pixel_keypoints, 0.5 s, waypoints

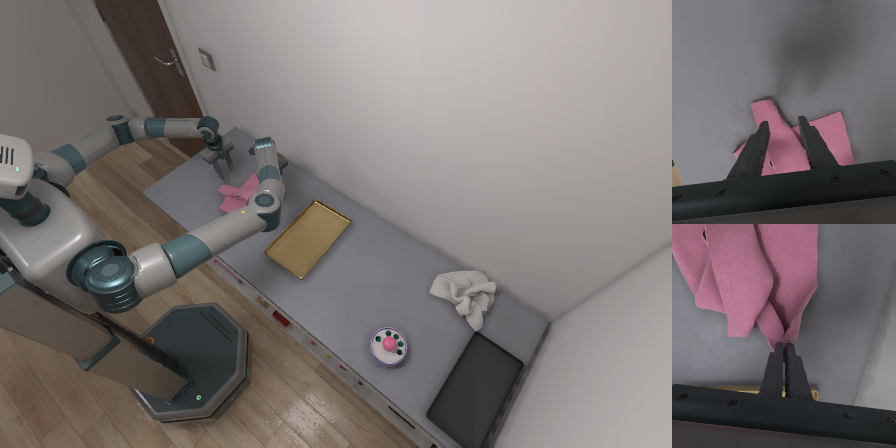R -248 -152 1546, 6 51 86, 66 -66 35, 5. L -490 -229 1596, 2 56 83, 67 -63 40, 45. Base. Camera 1283, -1 -56 -83

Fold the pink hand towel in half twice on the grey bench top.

R436428489440455491442453488 L382401490395423490384436490 B520515499
